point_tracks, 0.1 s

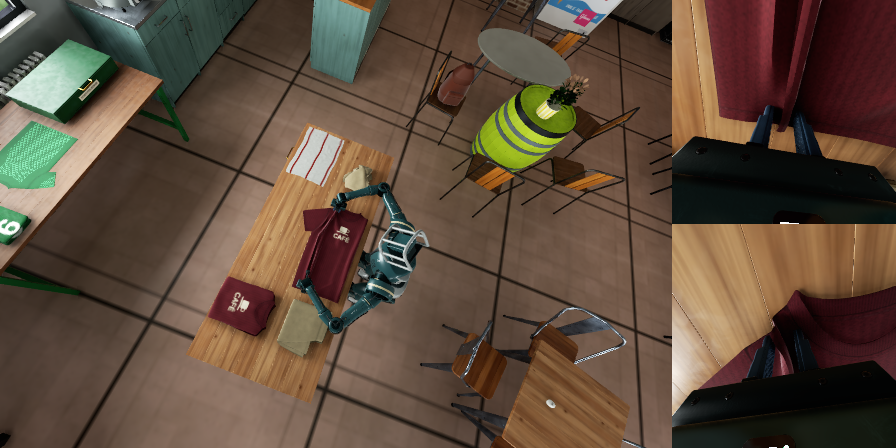R 6 -107 2121, -15 35 93, 93 38 1, 27. L -210 431 1887, -15 34 93, 93 38 1, 28. Base. Camera 2724, 15 -34 -93
0: (338.4, 202.4, 2.010)
1: (332.9, 207.7, 2.121)
2: (338.7, 210.1, 2.121)
10: (304.7, 284.6, 1.776)
11: (307.1, 288.3, 1.887)
12: (300.5, 285.7, 1.887)
base: (0.000, 0.000, 0.000)

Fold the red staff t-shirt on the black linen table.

0: (338.8, 202.8, 2.013)
1: (333.8, 208.3, 2.125)
2: (338.8, 210.3, 2.125)
10: (305.2, 285.0, 1.779)
11: (307.1, 288.5, 1.891)
12: (301.6, 286.3, 1.890)
